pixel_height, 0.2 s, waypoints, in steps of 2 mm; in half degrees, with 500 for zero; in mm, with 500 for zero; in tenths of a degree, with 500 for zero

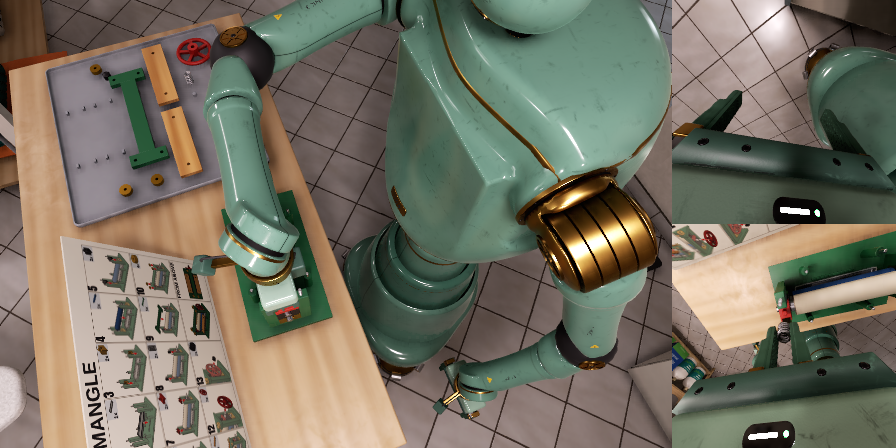R -85 699 206, 1 100 -1, -31 1 95, 18. L 311 1245 102, -1 100 -1, -35 0 94, 110. Base. Camera 1765, 1 91 42, 100 -1 0

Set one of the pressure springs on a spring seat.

R278289533500500501495 L454389261501500499500 B500500500
